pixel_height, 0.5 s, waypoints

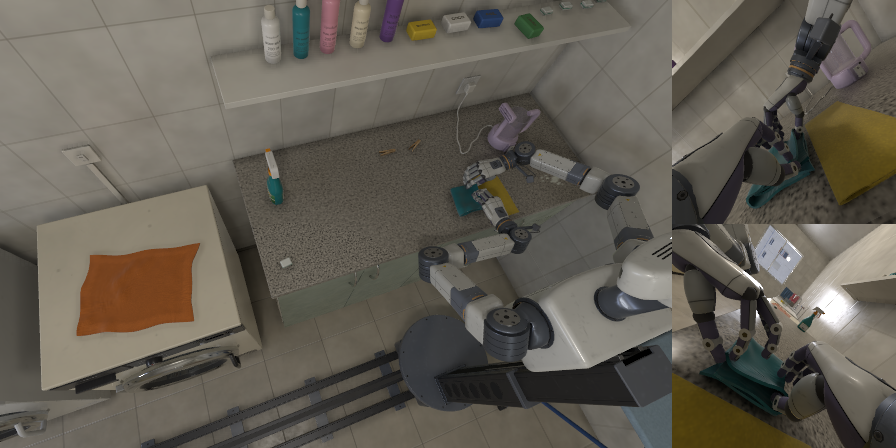R 658 1162 743, -41 90 -14, -85 -43 -29, 24, tips 15 27 124, 21 66 125, 4 67 125, -13 64 122, -28 66 109. L 687 1160 655, -16 83 54, 24 56 -79, 22, tips 25 -35 126, 21 -52 124, 4 -93 126, -12 -94 122, -28 -95 107. Base. Camera 1196, 9 90 42, 100 -10 0

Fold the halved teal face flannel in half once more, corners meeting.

R469185036500500500502t499498501i500501500m500501500r500504500l500504500 L482203037500501499485t500497499i500505498m500500500r500500500l500499500 B500500500
